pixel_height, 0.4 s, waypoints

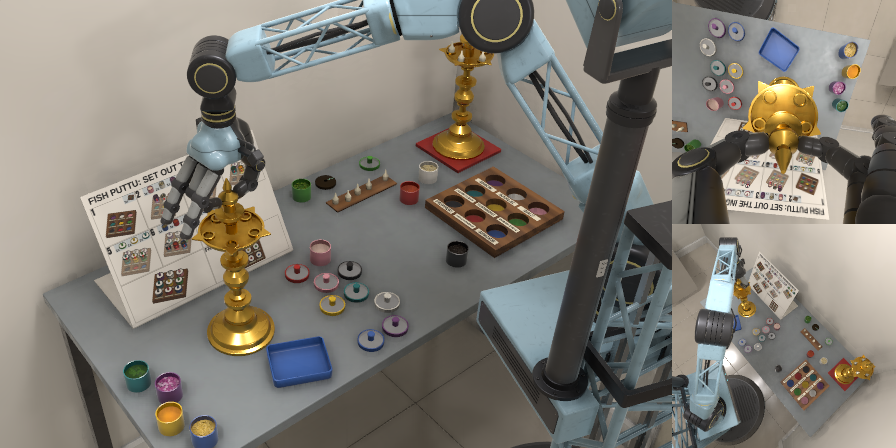R -198 936 1227, 1 100 -1, -72 0 -70, 31, tips 0 -29 157, 30 115 165, 0 25 158, -30 114 165. Base. Camera 1284, 0 63 78, 100 0 0

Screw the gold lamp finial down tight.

R226200349500555499482t500513495i500487508m500482492r500487508 B500500500
